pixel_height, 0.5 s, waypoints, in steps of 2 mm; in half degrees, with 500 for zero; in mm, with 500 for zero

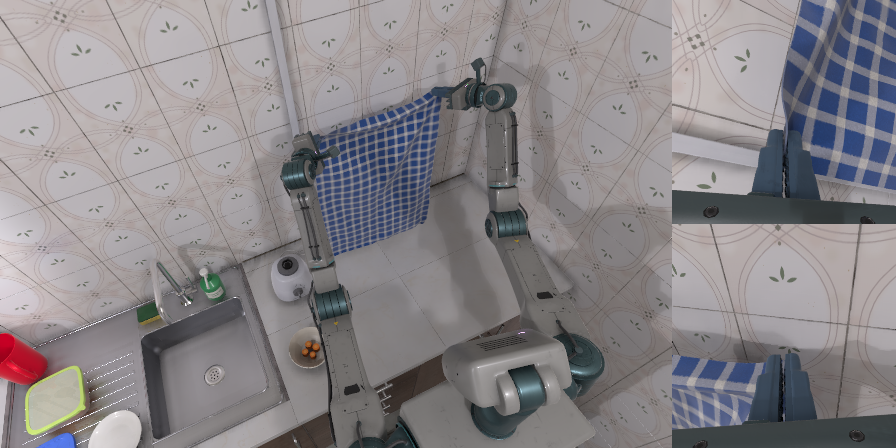R 258 699 1076, -67 29 68, 72 0 70, 2. L -113 722 907, 16 26 95, 28 92 -29, 2. Camera 2236, -6 77 63, 100 8 0

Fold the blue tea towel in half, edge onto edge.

R436090769500500500499 L316139757500500500498
